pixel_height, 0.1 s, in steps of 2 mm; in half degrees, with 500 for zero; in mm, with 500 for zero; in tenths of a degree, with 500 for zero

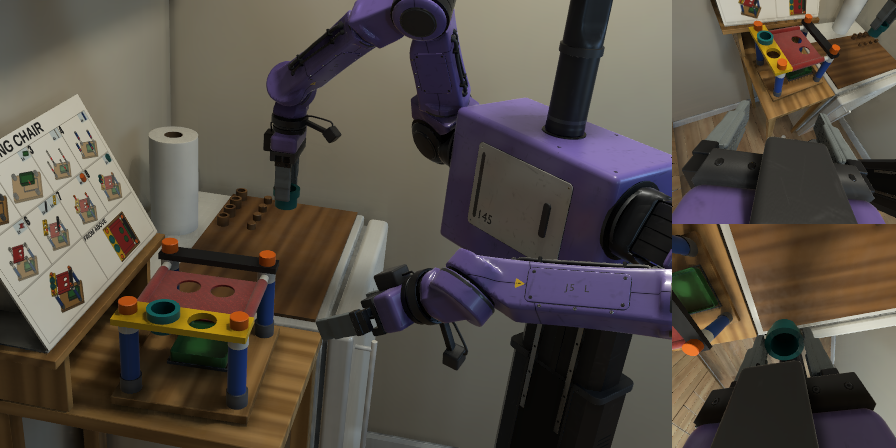R -50 645 1460, 0 100 2, 19 -1 98, 52. L 68 596 940, -61 58 55, 67 0 75, 94. Base. Camera 1735, 3 44 90, 100 -7 0

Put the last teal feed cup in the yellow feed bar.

R273196552499498500490 L352313570 B500500500
